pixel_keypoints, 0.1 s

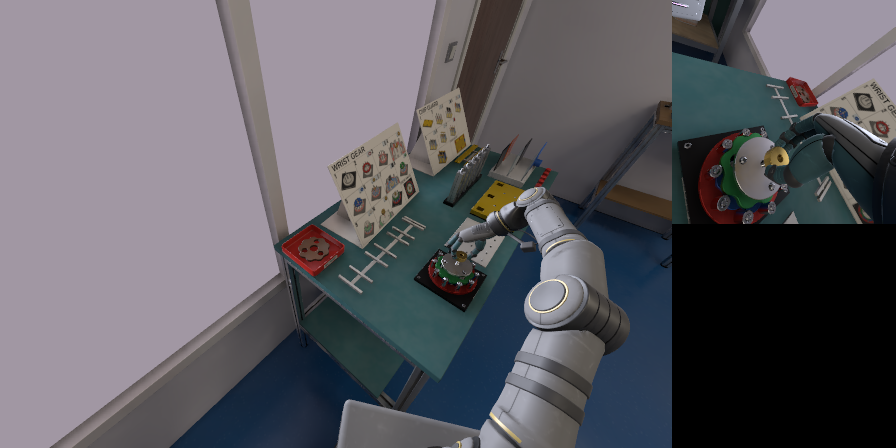R 351 87 742, 0 73 68, -98 -15 16, 25, tips 13 21 104, 20 58 105, 5 60 105. Base. Camera 1481, 0 -73 -68

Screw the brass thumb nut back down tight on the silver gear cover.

R640499502630547502619544498t501513497i499494498m500493498
